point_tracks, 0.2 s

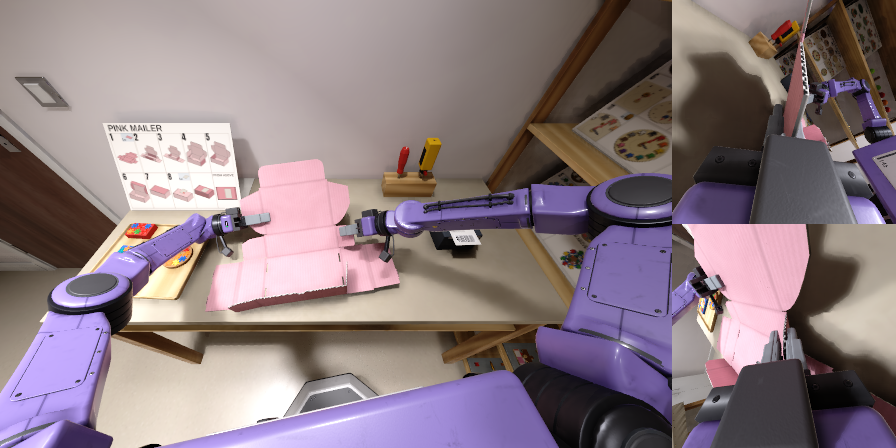R 29 22 689, -74 16 65, 65 -5 76, 12. L -220 -21 713, 98 -17 14, 15 6 -99, 7. Base. Camera 618, 0 -64 -77
0: (378.5, 224.0, 0.611)
1: (341.3, 230.5, 0.677)
2: (347.7, 229.7, 0.701)
10: (226.5, 222.8, 0.696)
11: (265.1, 216.5, 0.700)
12: (266.4, 216.2, 0.726)
base: (0.000, 0.000, 0.000)

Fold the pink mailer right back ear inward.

0: (379.5, 224.1, 0.613)
1: (343.7, 230.2, 0.684)
2: (347.8, 229.8, 0.699)
10: (226.6, 222.9, 0.697)
11: (265.4, 216.4, 0.703)
12: (266.4, 216.2, 0.724)
